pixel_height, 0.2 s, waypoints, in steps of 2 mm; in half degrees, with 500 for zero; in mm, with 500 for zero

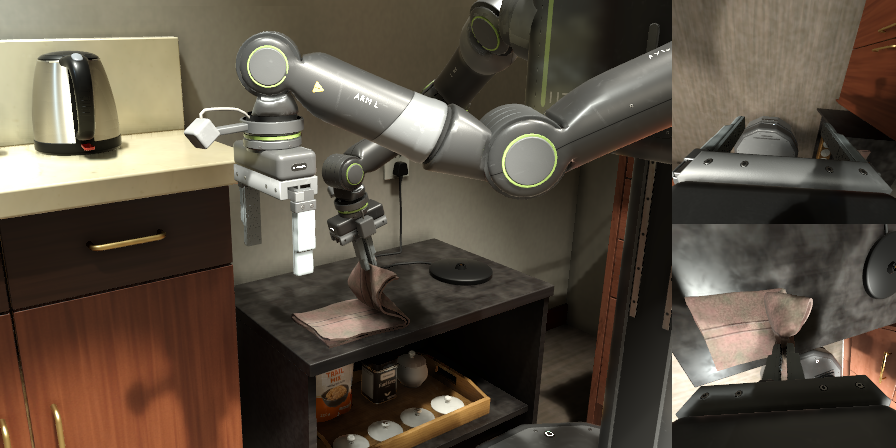R 65 491 1308, 25 96 14, 84 -28 46, 7. L -70 256 730, 0 100 0, -56 0 83, 110. Camera 1083, 0 30 95, 100 0 0

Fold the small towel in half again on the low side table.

R355276282504498493498 L275248413500500500500
